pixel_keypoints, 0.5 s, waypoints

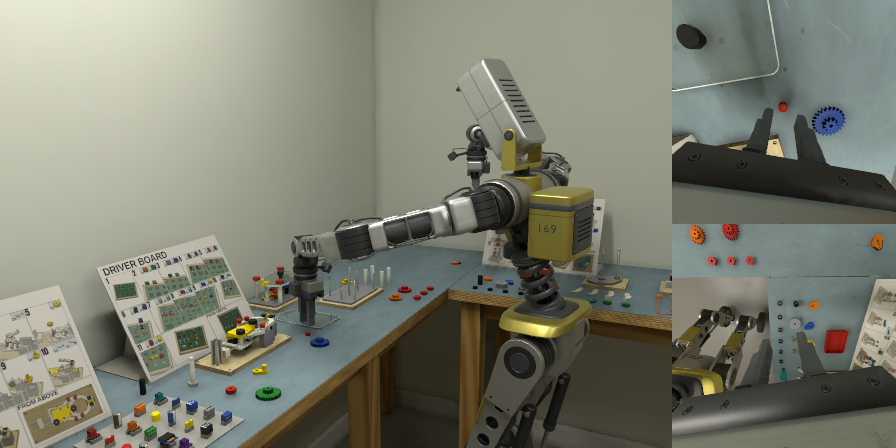R 473 -96 2087, 2 98 19, 30 -18 94, 33. L -80 266 1718, 2 98 18, 56 14 -81, 29. Base. Camera 629, -2 -98 -19

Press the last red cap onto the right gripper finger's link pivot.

R638404500 L470595505476660506467653505 B500500500
